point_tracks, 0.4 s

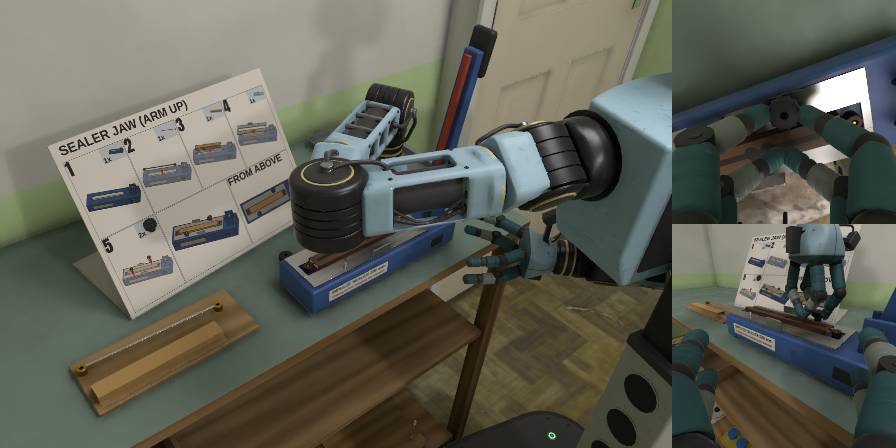R 233 36 1048, -98 -13 13, 18 -60 78, 112, tips 19 -66 131, 19 66 131, -19 66 131, -19 -66 131. L 75 -12 1112, -4 79 62, 95 -16 27, 18, tips 19 17 130, 19 -17 131, -19 -6 127, -19 6 127. Base. Camera 757, 4 -79 -62
0: (544.6, 254.1, 1.033)
1: (471.6, 270.0, 0.997)
2: (472.6, 221.1, 1.099)
3: (0.019, -0.066, 0.131)
4: (0.019, 0.066, 0.131)
5: (-0.019, 0.066, 0.131)
6: (-0.019, -0.066, 0.131)
10: (382.2, 160.1, 1.038)
11: (386.2, 214.9, 1.117)
12: (366.3, 218.3, 1.107)
13: (0.019, 0.017, 0.130)
14: (0.019, -0.017, 0.131)
15: (-0.019, -0.006, 0.127)
16: (-0.019, 0.006, 0.127)
base: (0.000, 0.000, 0.000)

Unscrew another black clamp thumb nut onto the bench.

0: (544.6, 254.3, 1.032)
1: (471.6, 270.2, 0.997)
2: (472.6, 221.1, 1.099)
10: (387.0, 158.2, 1.043)
11: (384.6, 211.5, 1.124)
12: (377.6, 217.7, 1.109)
13: (0.019, 0.003, 0.125)
14: (0.019, 0.005, 0.121)
15: (-0.019, 0.005, 0.121)
16: (-0.019, -0.004, 0.122)
